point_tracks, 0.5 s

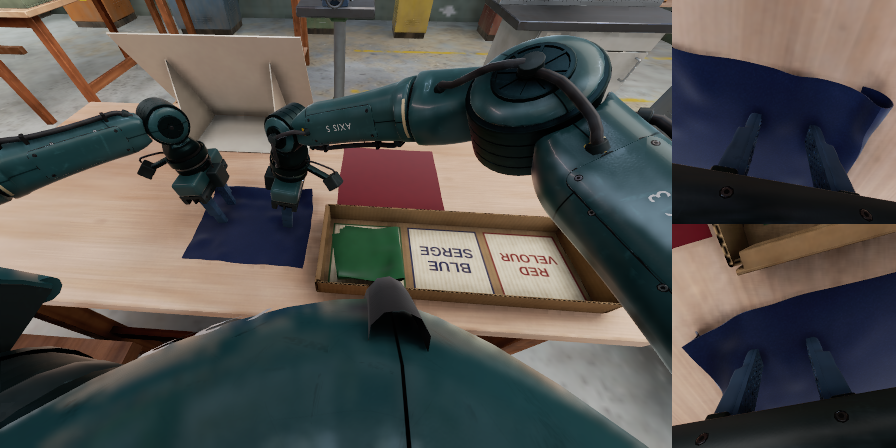R -101 -24 561, -14 60 79, -9 78 -61, 44. L -247 -34 567, 14 63 77, 9 -78 62, 44. Base. Head 10 52. Camera 441, 0 -62 -79
0: (289.2, 170.5, 0.466)
1: (292.2, 201.4, 0.580)
2: (286.3, 223.2, 0.541)
10: (193.9, 164.6, 0.475)
11: (229.5, 197.5, 0.587)
12: (219.3, 218.7, 0.547)
base: (0.000, 0.000, 0.000)
head: (0.175, 0.907)

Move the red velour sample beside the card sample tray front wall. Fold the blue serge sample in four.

0: (289.3, 171.8, 0.469)
1: (292.2, 202.3, 0.583)
2: (286.4, 224.1, 0.544)
10: (195.1, 166.3, 0.478)
11: (230.3, 198.7, 0.590)
12: (220.1, 219.8, 0.551)
head: (0.173, 0.907)
